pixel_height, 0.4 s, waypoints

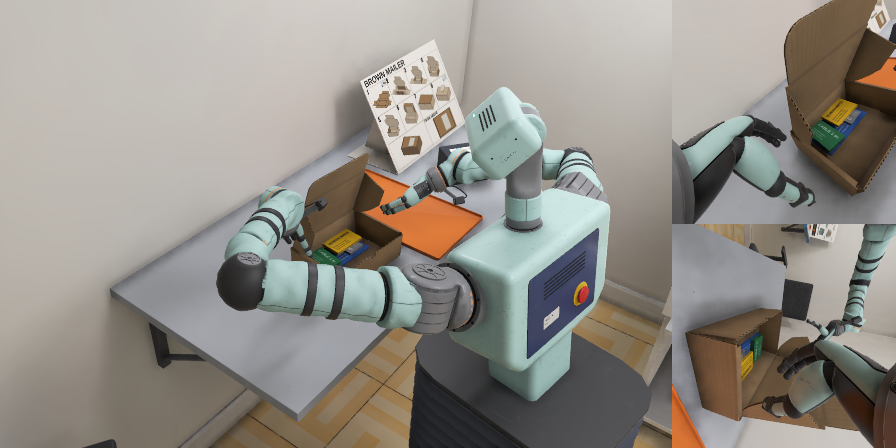R 140 963 1407, -69 61 39, -57 -11 -82, 35, tips 12 15 104, 18 63 105, 4 63 105. L -77 939 1218, 38 92 8, 51 -14 -85, 70, tips 12 2 105, 18 -81 106, 3 -81 105. Base. Camera 1098, 0 59 81, 100 0 0

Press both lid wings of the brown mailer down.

R383199128494493503495t500501500i500499500m500498500 L303244158500500500499t500499500i500500500m500500500
